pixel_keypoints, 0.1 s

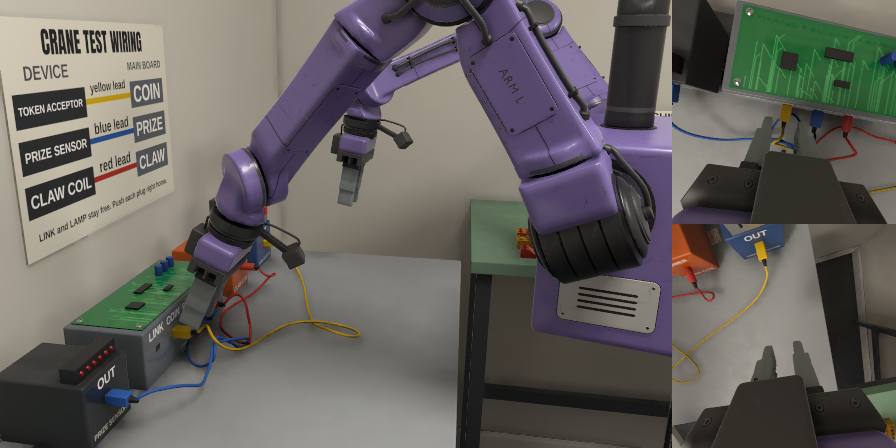R 23 -52 1202, -17 94 31, 27 -26 93, 26. L -188 119 857, -41 85 33, 19 -27 94, 32. Base. Camera 433, 0 -96 -28

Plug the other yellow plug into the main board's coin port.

R522366500508462500514454500 L413474479388579481374600480 B500500500
